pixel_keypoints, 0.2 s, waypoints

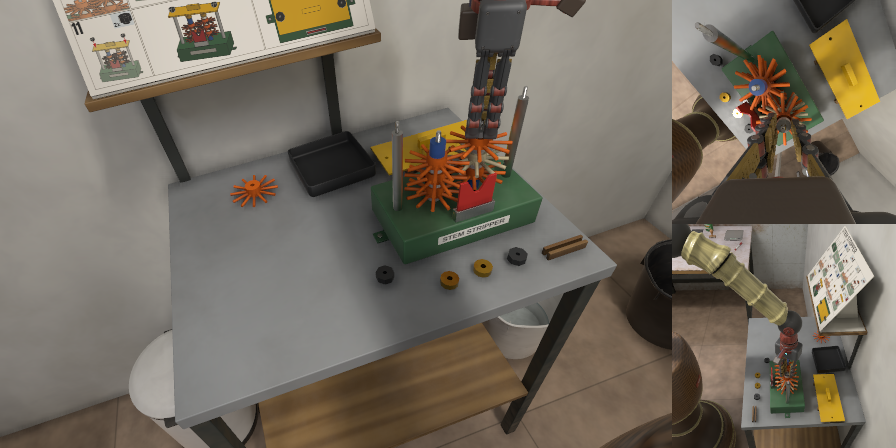R 223 -158 628, 11 70 70, 21 -71 67, 21. Base. Camera 545, -11 -70 -71

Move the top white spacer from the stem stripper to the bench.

R659211484646342491645325482 B500500500
